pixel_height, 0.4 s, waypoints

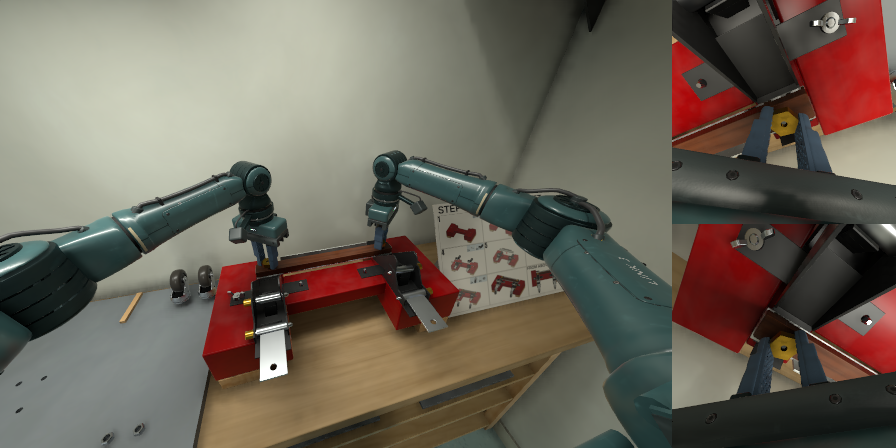R 122 357 499, 0 100 0, -47 0 -88, 24. L -165 357 418, 0 100 0, -93 0 35, 24. Base. Head -15 31. Camera 522, 0 52 86, 100 0 0

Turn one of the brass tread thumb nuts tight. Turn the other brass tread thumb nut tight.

R380241165501450500513 L266261165500450500513 B500500500
